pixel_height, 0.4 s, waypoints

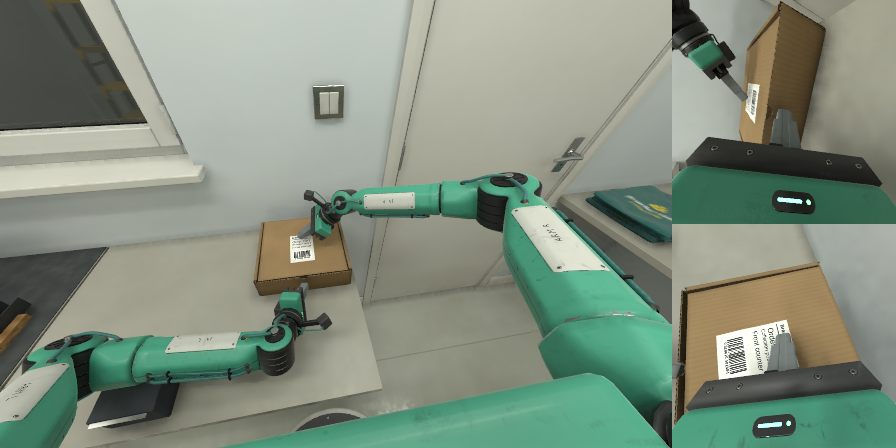R -116 547 528, -70 71 4, -5 -11 99, 0. L -92 581 347, 13 39 91, 6 91 -40, 0. Base. Camera 648, 0 69 73, 100 0 0

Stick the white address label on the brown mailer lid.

R301238095498500498503 L303287066500499500503 B500500500
